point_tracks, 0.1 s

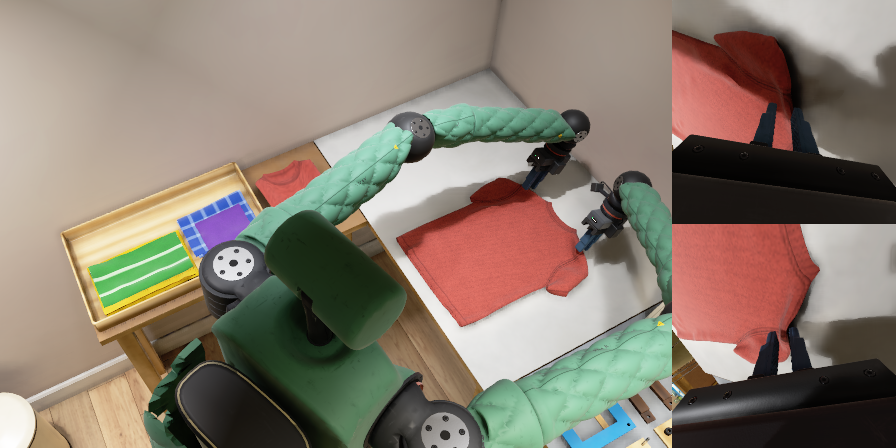R 648 57 1863, -35 69 64, 81 -12 57, 16. L 541 -110 1980, -35 69 63, 81 -11 57, 21. Base. Camera 1620, -4 -57 -82
0: (609.9, 212.8, 1.787)
1: (578.4, 245.7, 1.853)
2: (586.8, 243.9, 1.873)
10: (552.9, 151.0, 1.904)
11: (534.1, 182.8, 1.992)
12: (524.5, 184.0, 1.969)
base: (0.000, 0.000, 0.000)

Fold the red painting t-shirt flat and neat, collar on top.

0: (611.6, 208.9, 1.770)
1: (581.4, 242.2, 1.841)
2: (591.7, 239.3, 1.862)
10: (553.3, 146.8, 1.891)
11: (537.4, 178.2, 1.983)
12: (526.7, 180.4, 1.961)
